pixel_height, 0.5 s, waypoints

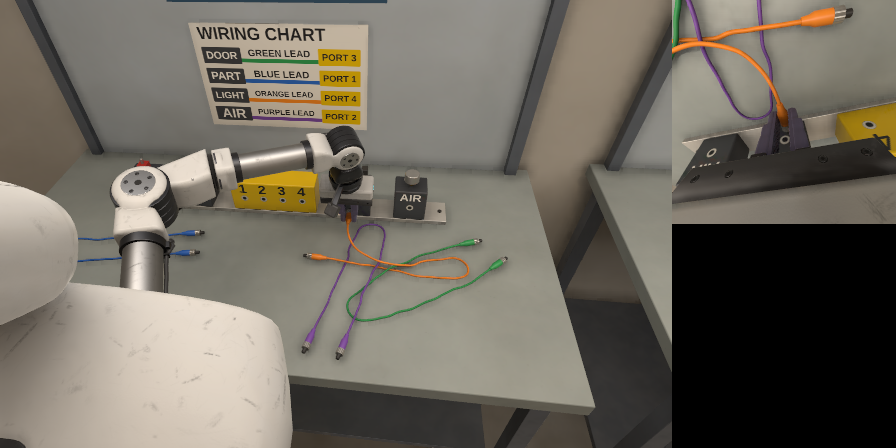R 5 703 751, 3 98 20, -99 0 13, 13. Base. Camera 762, -2 70 72, 100 3 0

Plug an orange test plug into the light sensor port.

R349214058500500500487 B500500500
